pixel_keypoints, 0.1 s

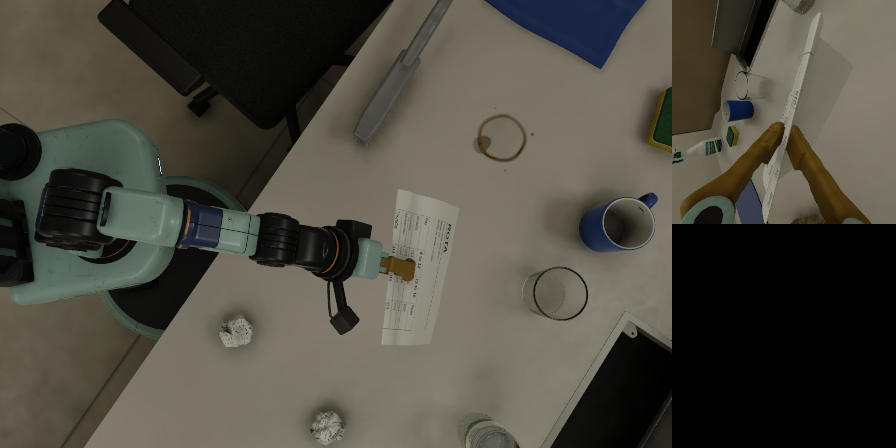R 89 62 842, 71 19 68, -69 -3 73, 2. Camera 1000, -1 -11 -99

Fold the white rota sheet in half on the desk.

R502545524579566501566564507
